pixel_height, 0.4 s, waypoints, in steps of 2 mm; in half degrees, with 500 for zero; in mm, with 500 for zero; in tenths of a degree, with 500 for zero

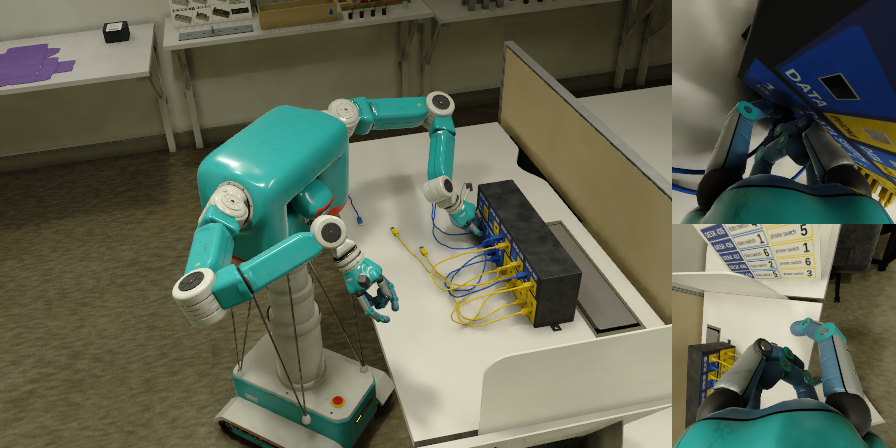R 47 991 1068, 55 77 -34, -66 64 39, 0, tips 0 18 96, 19 0 123, 0 -16 67, -18 0 123. L 355 1259 1700, 61 79 9, 78 -61 12, 0, tips 0 -18 96, 11 0 120, 0 16 67, -12 0 121. Base. Camera 2014, -4 58 81, 100 7 0

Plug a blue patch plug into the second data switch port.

R389311512t500506490i500500500m500500508r500500500 L478229378500500499500t500495490i488500493m500500508r513500493 B500500500
